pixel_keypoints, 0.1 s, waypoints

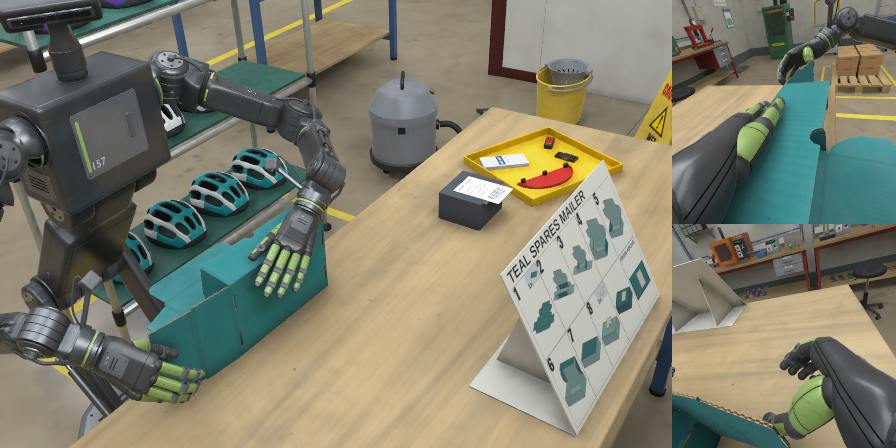R -251 232 1133, 61 21 76, 67 37 -64, 60, tips 15 10 124, 21 84 125, 4 85 125, -13 85 122, -27 83 111. L -132 92 1340, -46 80 39, 9 -40 91, 30, tips 55 -104 74, 27 -144 97, 4 -153 102, -17 -145 97, -40 -123 85. Base. Camera 1768, -7 -83 -55

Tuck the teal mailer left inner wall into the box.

R266691523321677518344718513t500499500i500500500m500500500r500500500l499504499 L459501504434565502429581506t495500502i500500500m500499498r500500500l500500500 B500500500
